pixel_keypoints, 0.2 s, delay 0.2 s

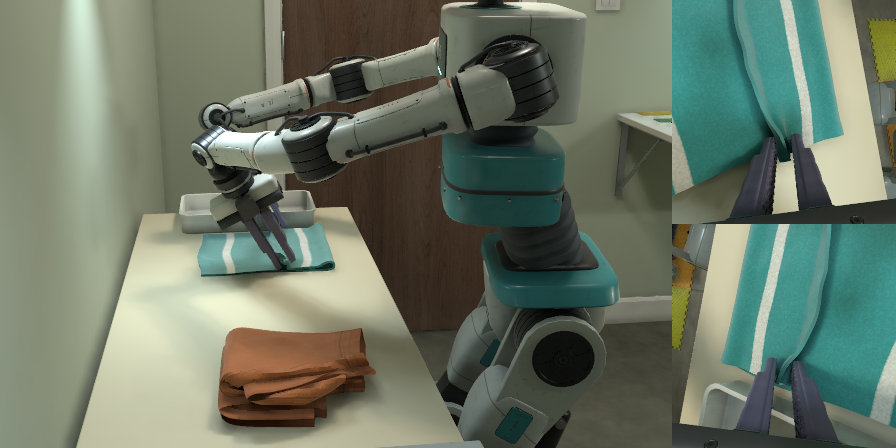R -127 1 1829, 48 85 21, -87 49 -3, 18. L -100 64 1632, 45 77 44, 88 -46 -9, 18. Base. Camera 1344, 0 -95 -30

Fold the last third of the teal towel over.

R416424501445496501429506500 L421471500453545501435556500 B500500500
